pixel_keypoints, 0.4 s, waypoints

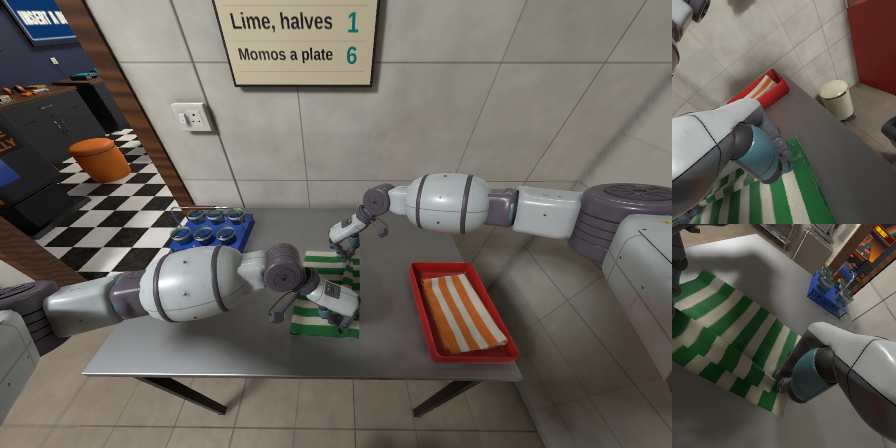R 34 108 785, 10 73 67, -99 2 12, 0, tips 18 48 153, 30 61 154, 6 64 154. L 19 268 614, 10 73 67, -99 2 13, 0, tips 22 -42 152, 29 -59 154, 7 -55 151. Base. Head 0 43. Camera 1501, 0 -73 -68

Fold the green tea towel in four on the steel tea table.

R508509504510545506505545505t508531486i499479490m501489494 L505613504501645504508645507t503470488i500519491m500505497 B500500500
